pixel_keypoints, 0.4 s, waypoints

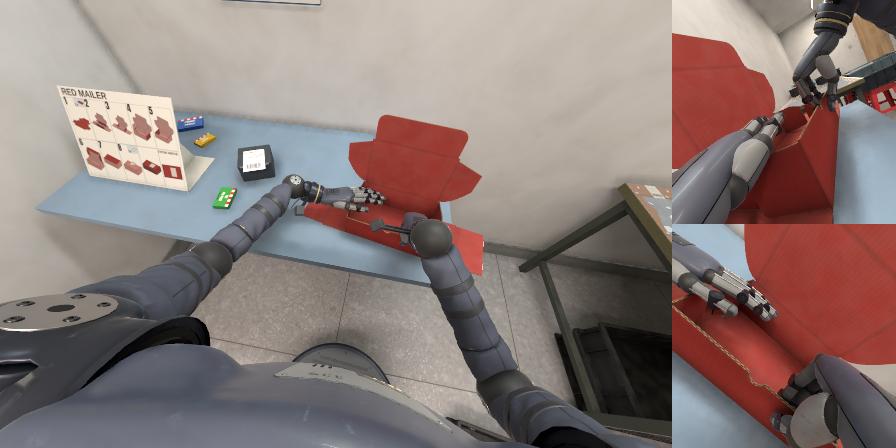R 193 44 641, 0 54 84, 27 -81 52, 0, tips 15 37 123, 20 50 124, 3 49 124, -11 47 119, -28 49 109. L 66 -20 732, 54 63 55, -84 39 38, 29, tips 56 -104 74, 27 -143 96, 4 -153 102, -17 -145 97, -40 -123 85. Base. Camera 1406, 0 -58 -82

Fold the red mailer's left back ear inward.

R577487512565527510566518510t503531485i499480489m501495497r500498499l500500500 L501454510513498509529487505t500500500i500500500m500500500r500501501l501501501 B500500500
